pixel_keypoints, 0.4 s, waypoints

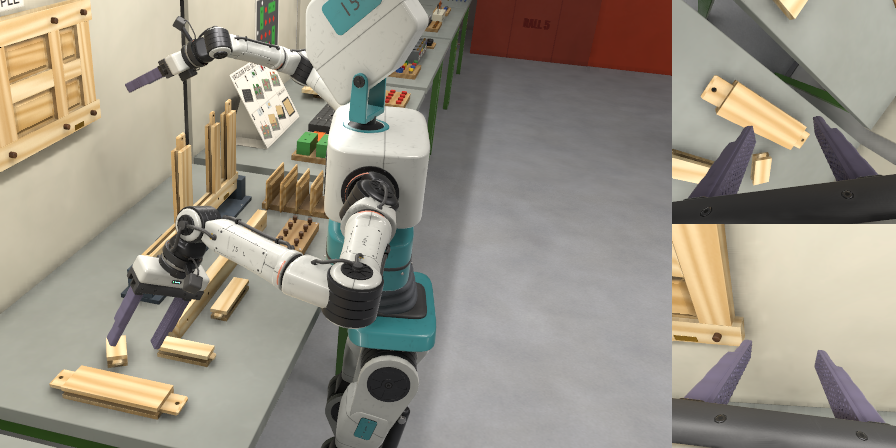R -511 -371 1835, -85 29 43, 30 -41 86, 82. L -361 207 1266, -50 80 32, -72 -18 -67, 75. Base. Camera 939, 6 -89 -45

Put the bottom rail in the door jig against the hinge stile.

R340261500 L316622522265702517311678541 B500500500
